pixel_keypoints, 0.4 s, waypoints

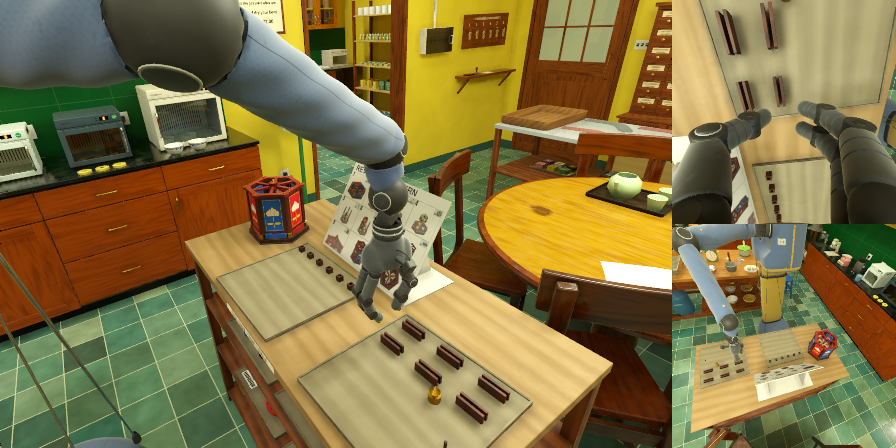R 110 181 868, 4 90 44, -91 21 -37, 33, tips 0 -28 176, 15 27 178, -15 27 178. Base. Camera 679, -5 -89 -45

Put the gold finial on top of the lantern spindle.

R599637355605705363585716367t500500500i500500500m500500501
